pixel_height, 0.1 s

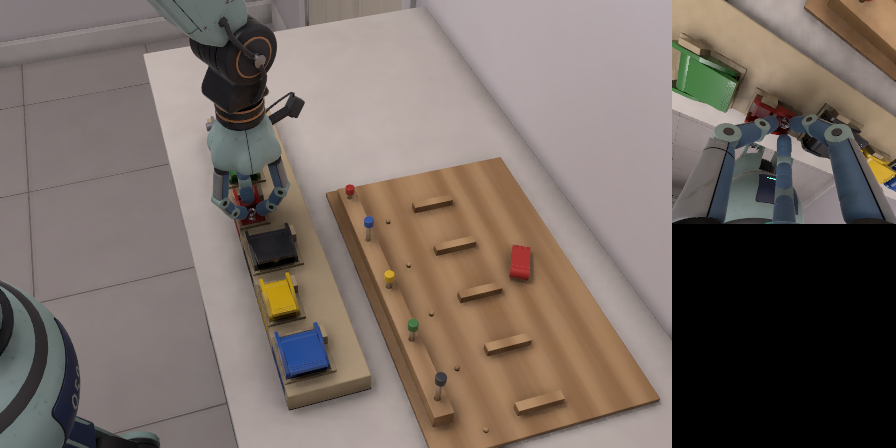R -116 732 731, -1 100 0, 29 0 -96, 16, tips 0 -17 147, 14 8 146, -13 8 146. Base. Camera 794, 0 73 69, 100 0 0

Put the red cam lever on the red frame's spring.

R249202062500500500507t500495500i505503500m495503500 B500500500
